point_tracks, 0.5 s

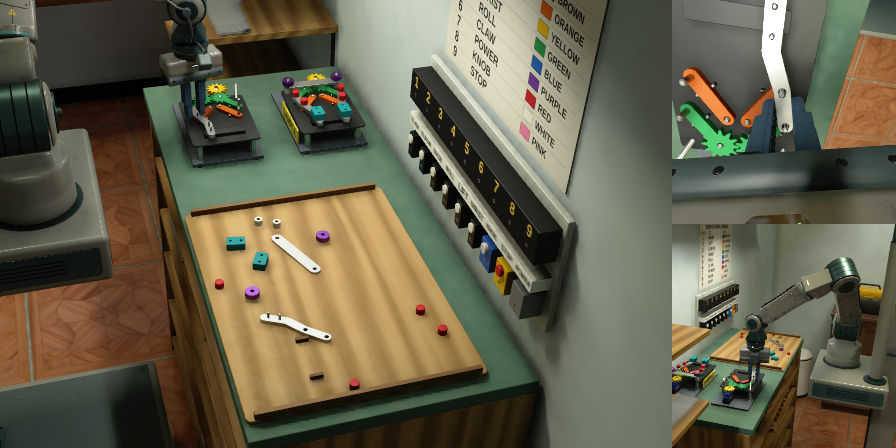R -278 -225 1884, -3 80 60, -87 28 -41, 14. Base. Camera 1038, 3 -80 -60
0: (189.7, 52.7, 1.813)
1: (201.5, 106.1, 1.892)
2: (185.3, 110.1, 1.877)
base: (0.000, 0.000, 0.000)

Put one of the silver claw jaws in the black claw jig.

0: (190.1, 52.7, 1.813)
1: (204.3, 105.6, 1.894)
2: (183.4, 110.8, 1.875)
